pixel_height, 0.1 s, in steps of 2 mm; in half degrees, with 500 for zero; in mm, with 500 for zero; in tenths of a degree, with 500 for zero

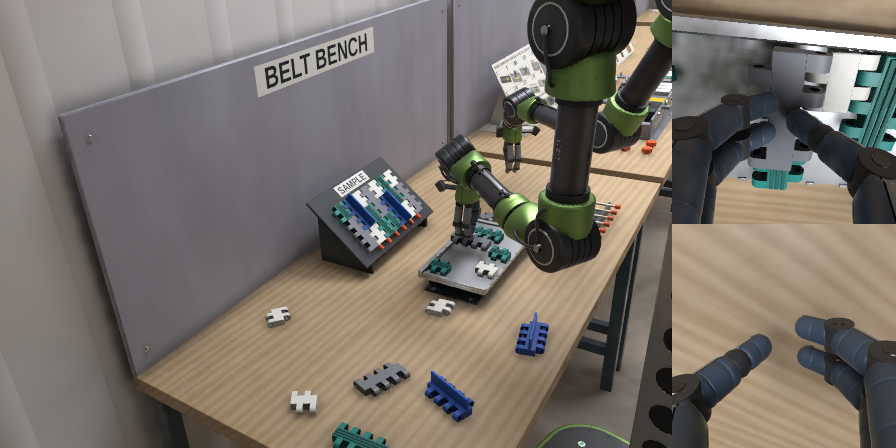R 493 750 1819, 1 100 0, 2 0 -100, 16, tips 0 -17 145, 12 16 146, -12 16 146. L 272 722 1349, 0 100 0, 57 0 82, 6, tips 0 10 145, 12 -13 147, -12 -12 147. Base. Camera 1641, -4 45 89, 100 8 0

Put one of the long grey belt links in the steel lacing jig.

R509165445t500500500i500500500m500500500 L468232457500500500494t500484492i500514494m500515494 B500500500
